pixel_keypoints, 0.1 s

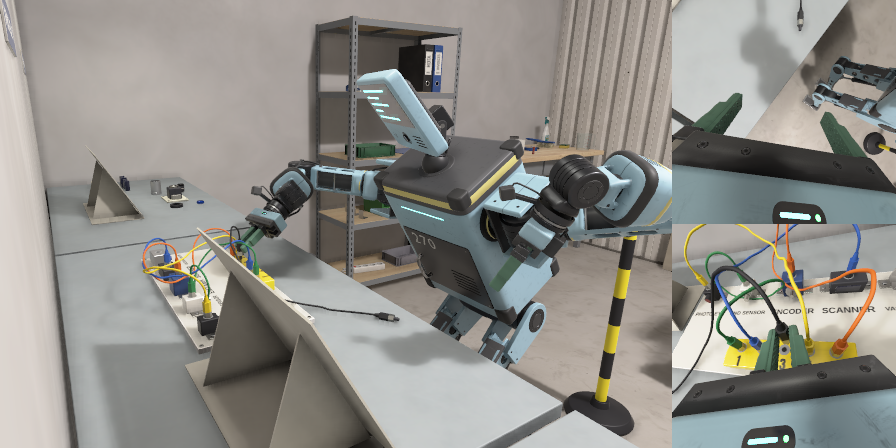R -250 60 1257, -58 68 -44, -72 -18 67, 16. L 319 91 880, -40 78 49, 55 -23 81, 110. Base. Camera 1354, 1 -96 -27

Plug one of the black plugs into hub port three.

R436490499410536504406534495 L707497500 B500500500
